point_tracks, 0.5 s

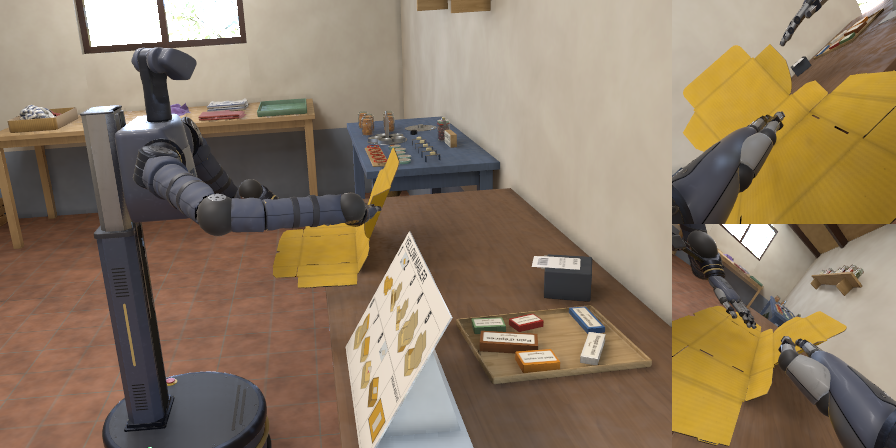R 58 36 1843, 13 74 66, 13 -67 73, 39, tips 59 94 70, 27 144 97, 4 154 102, -17 146 96, -40 123 85. L -100 45 2133, 38 90 22, -90 31 32, 30, tips 55 -104 74, 27 -144 97, 4 -154 102, -18 -144 98, -40 -123 85. Base. Camera 1517, -6 -95 -31
0: (351.7, 202.5, 1.764)
1: (355.6, 244.3, 1.822)
2: (358.0, 229.0, 1.865)
3: (0.059, 0.094, 0.070)
4: (0.027, 0.144, 0.097)
5: (0.004, 0.154, 0.102)
6: (-0.017, 0.146, 0.096)
7: (-0.040, 0.123, 0.085)
10: (287.2, 202.5, 2.106)
11: (295.6, 239.9, 2.141)
12: (309.9, 235.1, 2.125)
13: (0.055, -0.104, 0.074)
14: (0.027, -0.144, 0.097)
15: (0.004, -0.154, 0.102)
16: (-0.018, -0.144, 0.098)
17: (-0.040, -0.123, 0.085)
base: (0.000, 0.000, 0.000)

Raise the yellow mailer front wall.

0: (309.7, 219.3, 1.800)
1: (317.1, 258.4, 1.862)
2: (323.2, 242.2, 1.901)
5: (0.004, 0.153, 0.102)
6: (-0.018, 0.147, 0.095)
10: (293.7, 199.4, 2.158)
11: (300.6, 236.6, 2.189)
12: (312.8, 233.6, 2.160)
13: (0.056, -0.104, 0.074)
15: (0.004, -0.153, 0.102)
16: (-0.018, -0.145, 0.097)
17: (-0.040, -0.124, 0.085)
